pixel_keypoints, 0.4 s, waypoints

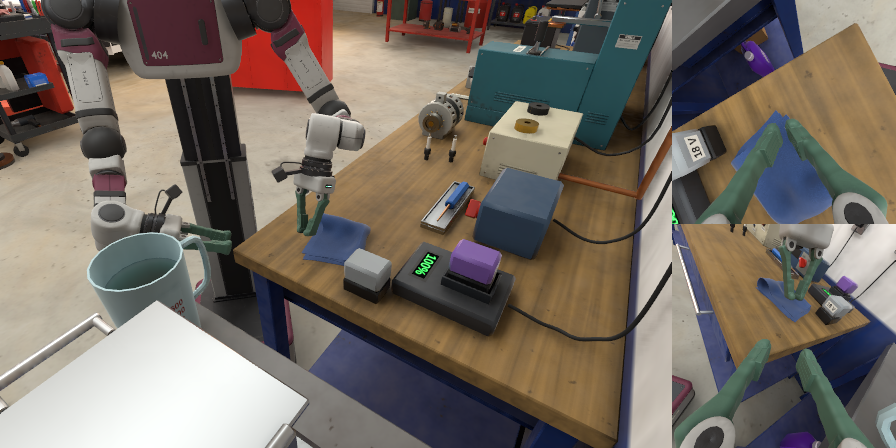R -236 37 823, 91 19 36, 27 39 -88, 34. L -63 10 856, -17 95 25, -70 -29 65, 7. Camera 1453, 0 -81 -59

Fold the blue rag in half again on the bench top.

R326509500387517500387533500 L481438464464507497469519484
